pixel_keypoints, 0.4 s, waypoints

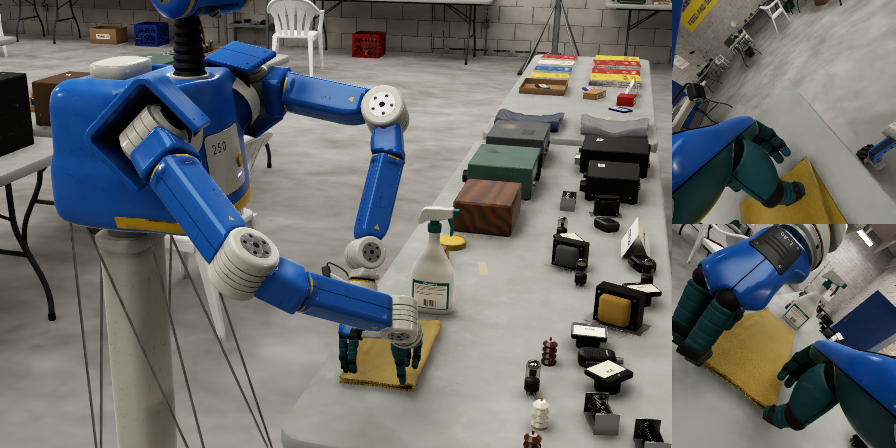R 144 297 1817, 4 88 46, 33 -45 83, 40, tips 15 19 125, 21 74 125, 4 74 126. L 32 282 1853, 2 90 43, 18 -43 89, 40, tips 15 -19 124, 21 -74 125, 4 -74 125. Base. Camera 1670, 0 -94 -33

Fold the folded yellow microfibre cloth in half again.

R567645501564731501570705501t500499500i500500500m500500500 L511632498516695496510716500t500500500i500500500m500501500 B500500500
